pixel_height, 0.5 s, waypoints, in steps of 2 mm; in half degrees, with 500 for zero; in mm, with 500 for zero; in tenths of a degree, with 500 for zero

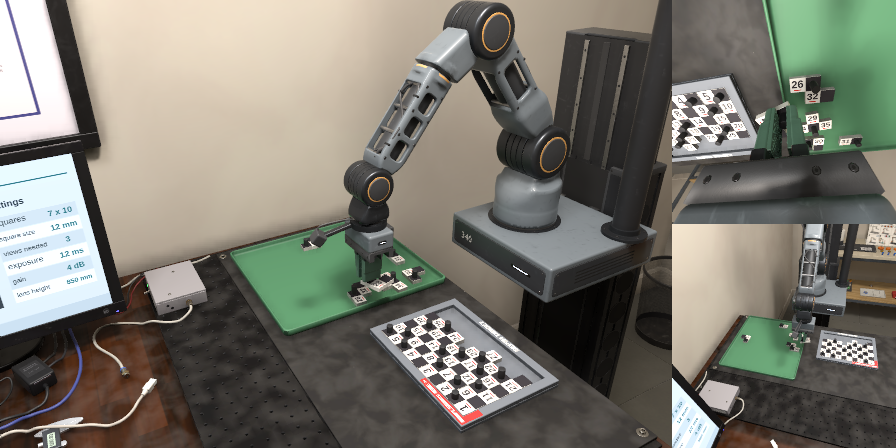R 42 573 924, -1 100 0, -47 0 88, 11. Base. Camera 1441, -2 45 89, 100 4 0

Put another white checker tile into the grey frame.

R429295434500417499489 B500500500
